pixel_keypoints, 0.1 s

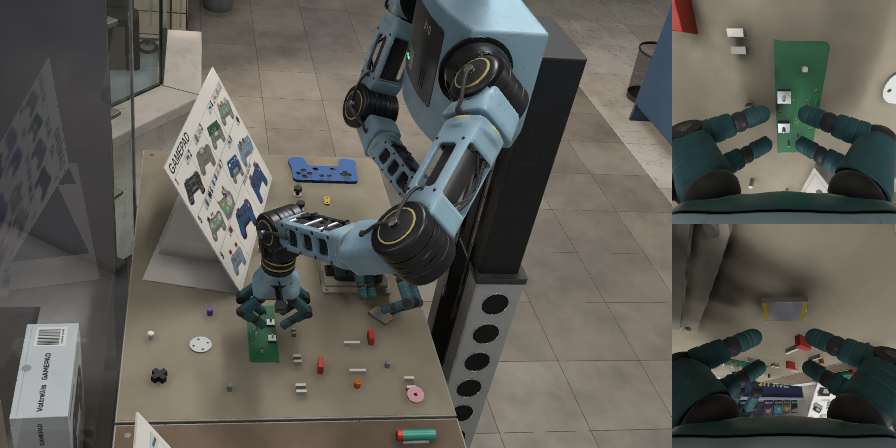R 75 160 1571, -44 88 17, 74 46 -48, 38, tips 19 -27 111, 19 27 111, -19 27 111, -19 -27 111. L -117 182 1520, -12 80 58, -98 -2 -17, 23, tips 19 20 110, 19 -20 110, -19 -20 110, -19 20 110. Base. Camera 1069, 12 -80 -58

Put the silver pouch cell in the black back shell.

R567544501526614502551640500t500500500i500500500m500500500r500500500 L441572500426647500446647500t500500500i500500500m500500500r500500500
